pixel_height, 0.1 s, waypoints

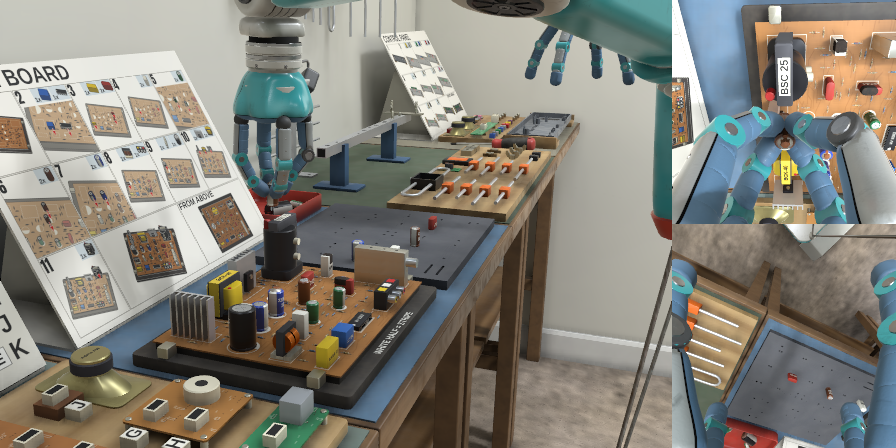R 348 86 1098, 0 100 0, -64 0 -77, 126, tips 0 -73 123, 72 0 123, 0 72 123, -72 0 123. L -70 185 814, -3 100 3, 93 2 37, 7, tips 0 10 123, 9 0 123, 0 -10 123, -11 0 123. Base. Camera 296, 0 27 96, 100 0 0

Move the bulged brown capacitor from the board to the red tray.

R576073211 L270172109504500505493t500486492i480500487m499521486r519500487 B500500500
